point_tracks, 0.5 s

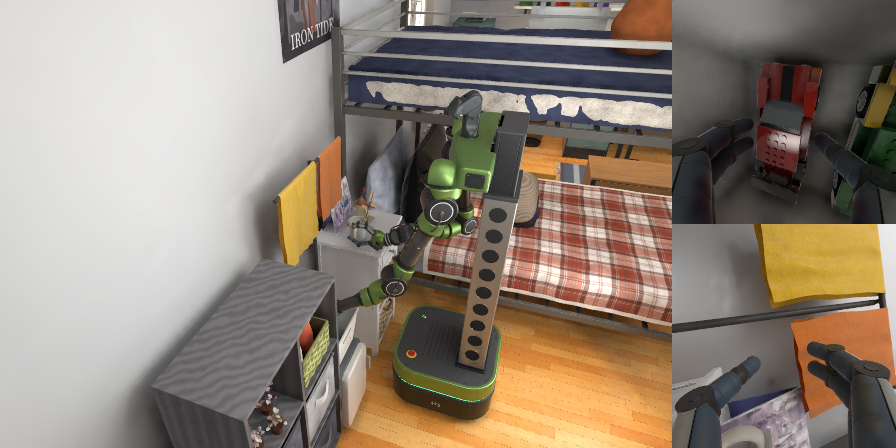R 77 36 2070, -95 -29 -5, 27 -79 -55, 50, tips 0 -34 146, 12 33 147, -12 33 147. L -59 571 2048, -9 96 26, 36 -22 91, 65, tips 0 41 145, 12 -41 146, -12 -41 146. Camera 1985, -3 -84 -54
0: (377.6, 238.9, 2.076)
1: (349.9, 237.1, 2.089)
2: (354.5, 225.0, 2.050)
3: (0.000, -0.034, 0.146)
4: (0.012, 0.033, 0.147)
5: (-0.012, 0.033, 0.147)
10: (323.9, 327.3, 2.017)
11: (325.3, 347.2, 2.087)
12: (317.8, 356.2, 2.010)
13: (0.000, 0.041, 0.145)
14: (0.012, -0.041, 0.146)
15: (-0.012, -0.041, 0.146)

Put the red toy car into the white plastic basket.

0: (377.5, 233.5, 2.060)
1: (349.6, 231.7, 2.073)
2: (354.2, 219.4, 2.034)
10: (323.7, 322.7, 2.002)
11: (325.3, 342.8, 2.075)
12: (317.3, 352.2, 1.993)
13: (0.000, 0.046, 0.145)
